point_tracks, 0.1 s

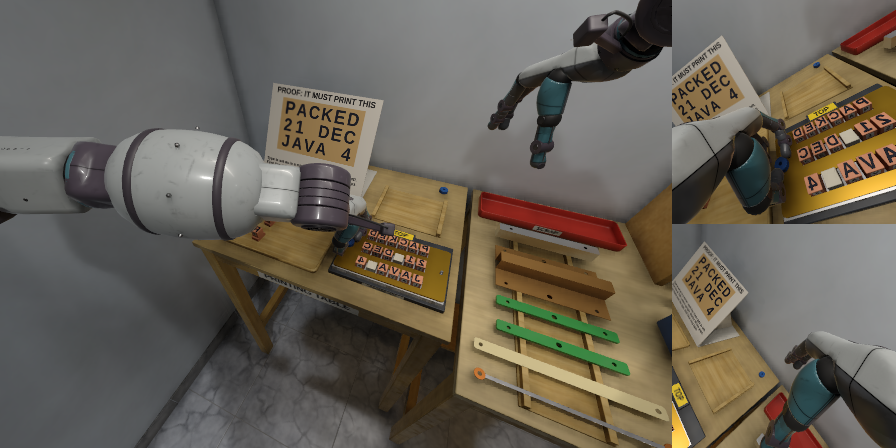R 343 -163 492, 0 70 72, -5 -71 70, 119, tips 21 -14 152, 30 130 154, 6 130 154. L 30 43 602, 0 70 72, -25 69 -68, 1, tips 13 -41 133, 38 -70 135, 8 -55 90. Base. Head -3 46. Camera 494, 0 -70 -72
0: (553.9, 65.4, 0.407)
1: (537.6, 156.8, 0.444)
2: (497.9, 121.0, 0.541)
3: (0.021, -0.014, 0.152)
4: (0.030, 0.130, 0.154)
5: (0.006, 0.130, 0.154)
10: (349.8, 202.6, 0.516)
11: (346.8, 245.1, 0.595)
12: (348.8, 238.4, 0.609)
13: (0.013, -0.041, 0.133)
14: (0.038, -0.070, 0.135)
15: (0.008, -0.055, 0.090)
base: (0.000, 0.000, 0.000)
head: (-0.050, 0.800)

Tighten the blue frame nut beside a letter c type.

0: (553.3, 65.5, 0.407)
1: (537.1, 156.7, 0.445)
2: (497.5, 121.0, 0.542)
3: (0.021, -0.013, 0.152)
5: (0.006, 0.130, 0.155)
10: (349.1, 202.8, 0.518)
11: (346.0, 245.7, 0.596)
12: (348.4, 237.9, 0.612)
13: (0.007, -0.038, 0.132)
14: (0.041, -0.074, 0.135)
15: (0.008, -0.055, 0.089)
